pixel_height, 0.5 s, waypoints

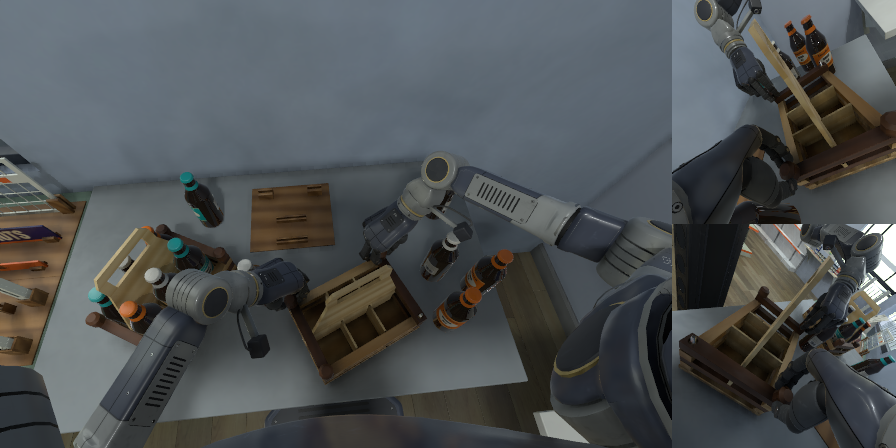R 101 664 301, -1 100 0, -87 -1 -49, 16, tips 14 30 124, 23 58 125, 6 63 125, -10 41 58, -21 40 52. L -93 662 200, 0 100 0, -79 0 -61, 20, tips 15 -28 125, 24 -63 126, 6 -63 125, -10 -43 56, -22 -42 51. Base. Head -6 60. Camera 774, 0 87 50, 100 0 0

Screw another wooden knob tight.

R381254110500536499485t505530487i498484493m499482491r499503498l500502498 L289299113500500500484t502483495i498512496m500507497r500501500l501501501 B500500500 E500500
